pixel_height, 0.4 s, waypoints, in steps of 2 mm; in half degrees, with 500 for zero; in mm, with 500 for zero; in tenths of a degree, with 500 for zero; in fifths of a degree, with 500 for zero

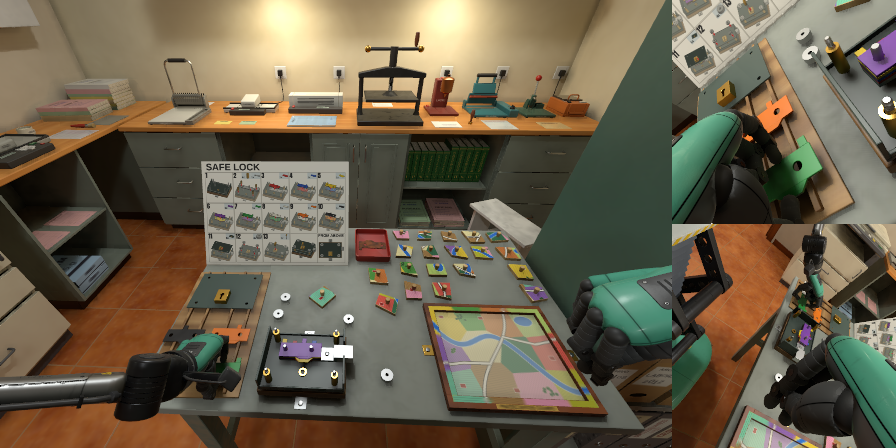R 289 317 156, 0 100 0, -100 0 9, 0, tips 15 59 118, 24 48 125, 5 40 120, -10 42 60, -21 41 54. L -237 581 278, 0 100 1, 0 1 -100, 19, tips 17 -22 107, 17 -70 108, 6 -44 68, -10 -41 61, -21 -40 55. Base. Head 6 34. Camera 1399, 0 60 80, 100 1 0

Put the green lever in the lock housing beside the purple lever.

R597367541500500500500t501496502i498496498m501505503r500500500l500500500 L219372410500500500486t500493498i501508497m500499497r499499497l500499497 B500500500
